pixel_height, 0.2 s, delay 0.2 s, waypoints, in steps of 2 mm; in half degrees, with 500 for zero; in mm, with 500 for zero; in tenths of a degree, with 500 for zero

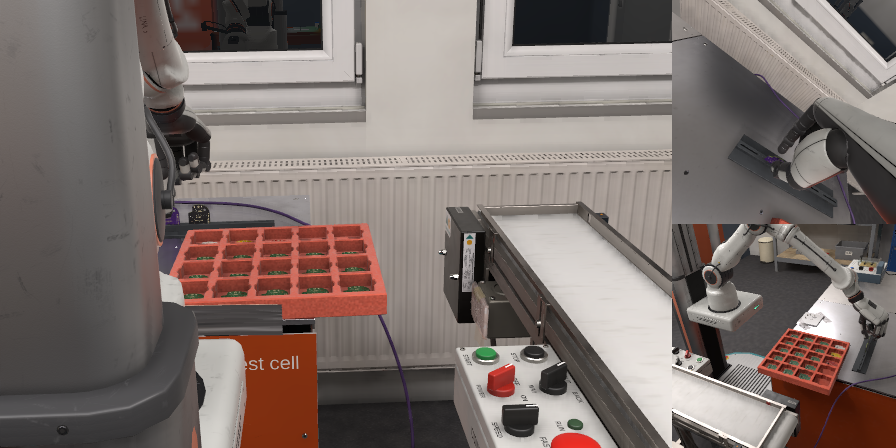R -304 393 1326, 0 100 -1, -6 1 100, 4, tips 22 48 177, 23 86 178, 8 62 105, -14 57 93, -30 56 84. Base. Camera 1190, 0 31 95, 100 2 0

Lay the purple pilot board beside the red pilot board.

R167204396500500500496t500506500i501492500m500500500r500500500l500500499 B500500500
